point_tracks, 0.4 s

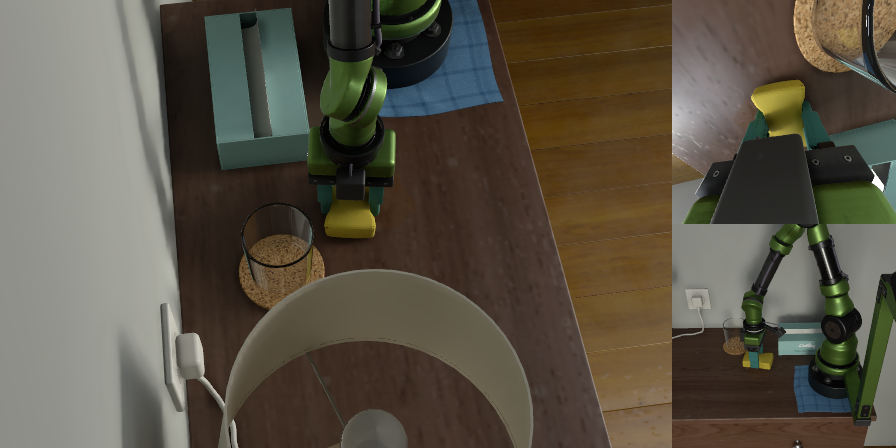R 17 -28 1205, 0 48 88, -100 -4 2, 47. Camera 1060, 1 -48 -88
0: (350.9, 144.7, 1.099)
1: (377.5, 200.3, 1.204)
2: (321.7, 198.3, 1.205)

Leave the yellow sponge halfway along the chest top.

0: (394.9, 150.2, 1.097)
1: (416.7, 205.6, 1.202)
2: (361.6, 203.5, 1.203)
